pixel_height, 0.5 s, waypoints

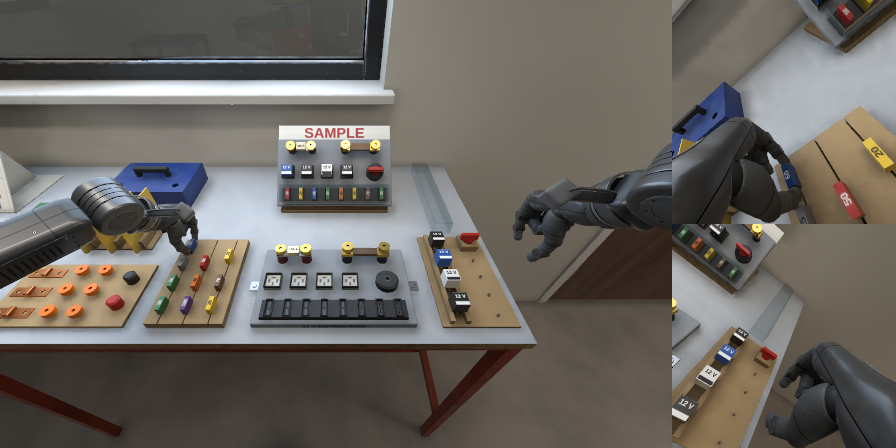R 326 350 325, 0 100 0, 1 0 100, 20, tips 15 23 124, 15 71 126, 6 44 74, -10 41 66, -22 39 59. L -338 471 441, 0 100 0, -2 0 -100, 16, tips 15 -25 124, 15 -69 125, 6 -43 74, -9 -40 66, -21 -39 60. Base. Head 0 40. Camera 512, 0 68 73, 100 0 0

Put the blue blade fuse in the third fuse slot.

R525243162500500500501t499499500i500500500m500500500r500500500l501500500 L189241042500500500484t502480494i503520494m500500497r500500497l501500497 B500500500
